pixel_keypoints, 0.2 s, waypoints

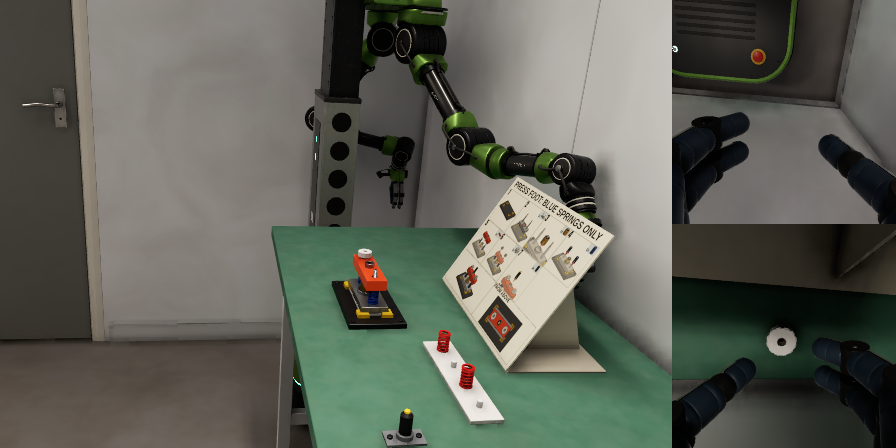R 522 116 1373, -11 93 34, -27 -36 89, 40, tips 0 -29 145, 12 28 146, -12 29 147. L 234 -86 2444, -6 96 26, -15 -26 95, 50, tips 0 34 145, 12 -33 147, -12 -33 147. Base. Camera 1366, 7 -95 -30

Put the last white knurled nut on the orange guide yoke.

R740515504735596507721581502t500503500i500496500m500495499 Lt500500500i500500500m500500500 B500500500
